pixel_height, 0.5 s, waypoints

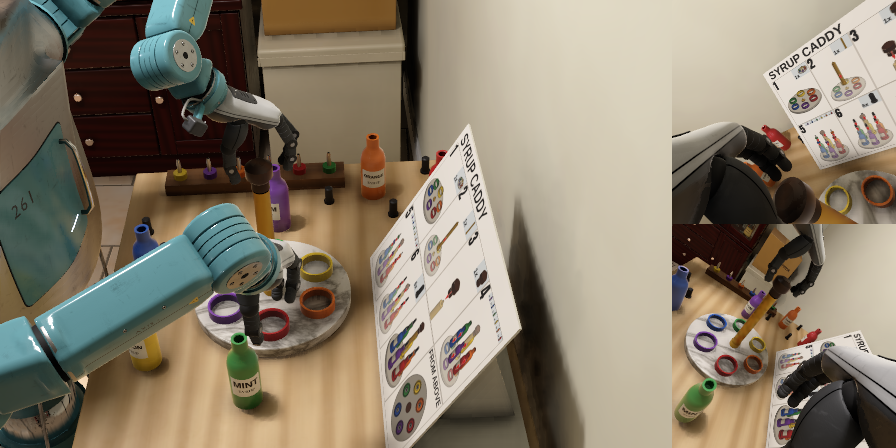R -108 779 773, 0 100 0, 33 0 94, 59, tips 15 10 124, 21 84 125, 4 84 125. L -136 764 1049, 0 100 -1, -88 0 -47, 62, tips 15 -8 124, 24 -85 125, 6 -86 125. Base. Camera 1026, -2 64 77, 100 4 0

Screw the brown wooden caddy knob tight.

R269312247500500500501t500501500i500500500m500500500 L259166262500461500488t500494500i500506500m500505500 B500500500
